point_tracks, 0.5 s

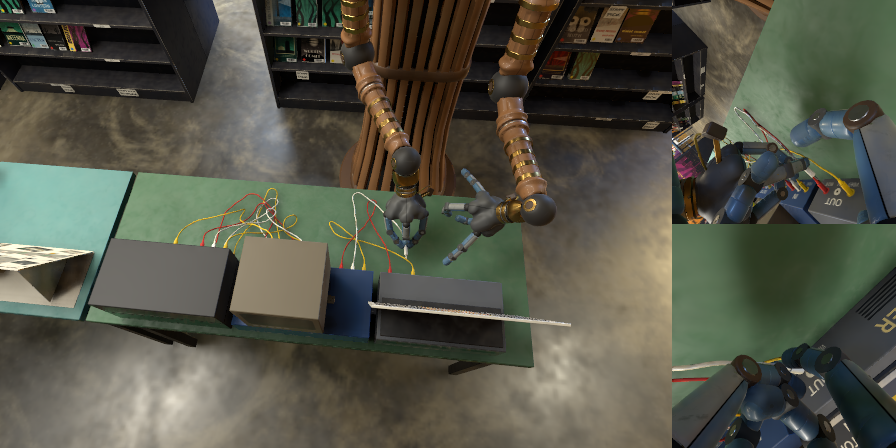R 222 62 1285, 9 85 52, -12 53 -84, 0, tips 0 16 153, 10 0 178, 0 -24 111, -10 0 179. L 359 -24 1253, -53 4 85, 81 32 49, 25, tips 0 22 163, 146 0 158, 0 -22 163, -146 0 158. Base. Camera 2061, -3 -41 -91
0: (404.8, 209.9, 1.223)
1: (404.6, 240.7, 1.294)
2: (404.8, 244.2, 1.277)
3: (0.000, 0.016, 0.153)
4: (0.010, 0.000, 0.178)
5: (0.000, -0.024, 0.111)
6: (-0.010, 0.000, 0.179)
10: (483.1, 213.0, 1.151)
11: (455.5, 217.6, 1.264)
12: (445.7, 212.8, 1.241)
13: (0.000, 0.022, 0.163)
14: (0.146, 0.000, 0.158)
15: (0.000, -0.022, 0.163)
16: (-0.146, 0.000, 0.158)
base: (0.000, 0.000, 0.000)

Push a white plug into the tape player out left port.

0: (406.1, 227.5, 1.218)
1: (401.2, 257.3, 1.291)
2: (401.4, 261.1, 1.274)
3: (0.000, 0.019, 0.150)
4: (-0.006, 0.000, 0.169)
5: (0.000, -0.026, 0.113)
6: (0.005, 0.000, 0.169)
10: (480.2, 222.8, 1.145)
11: (454.8, 223.0, 1.261)
12: (444.8, 217.9, 1.240)
14: (0.147, 0.000, 0.158)
16: (-0.146, 0.000, 0.157)
